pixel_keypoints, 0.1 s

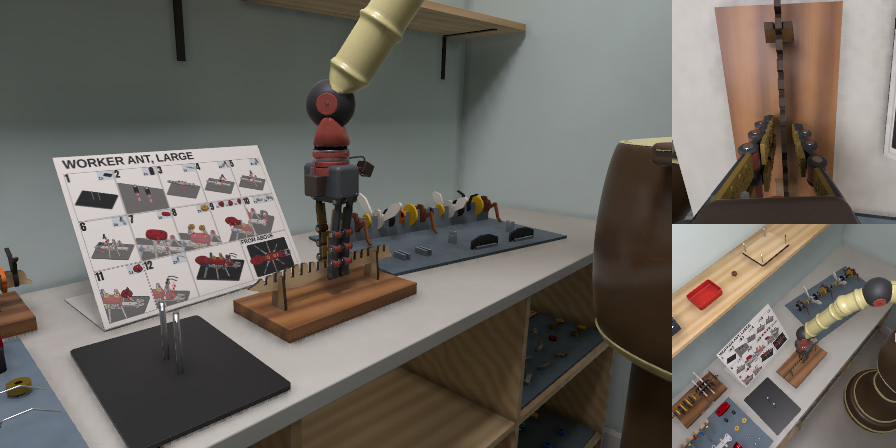R -7 71 867, 0 98 22, -67 -16 72, 22. Base. Camera 338, 0 -97 -23

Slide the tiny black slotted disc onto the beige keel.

R495456499503559499487551499 B500500500
